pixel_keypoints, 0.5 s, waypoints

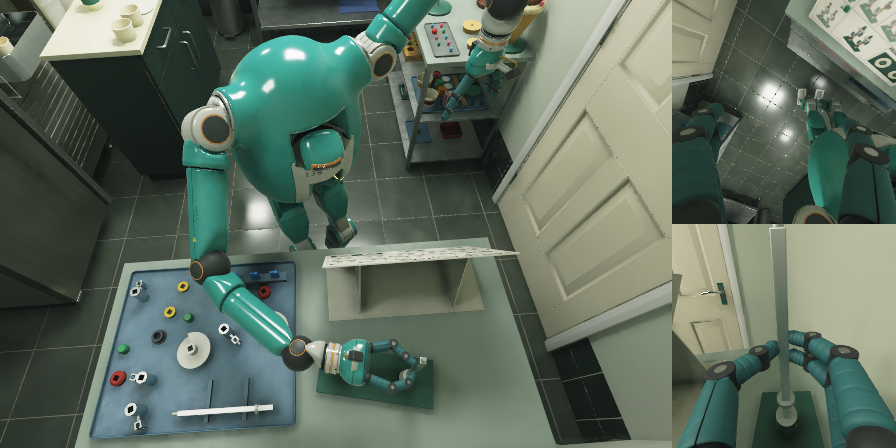R 154 298 712, 99 11 -8, -14 84 -52, 5, tips 0 -12 144, 12 10 146, -12 10 146. L 323 -294 839, 3 52 86, -84 48 -26, 126, tips 0 75 145, 12 -74 147, -12 -74 147. Base. Camera 939, -3 -51 -86

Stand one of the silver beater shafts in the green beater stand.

R516702507573707504572722509t500525487i500477488m500477488 L649248500 B500500500
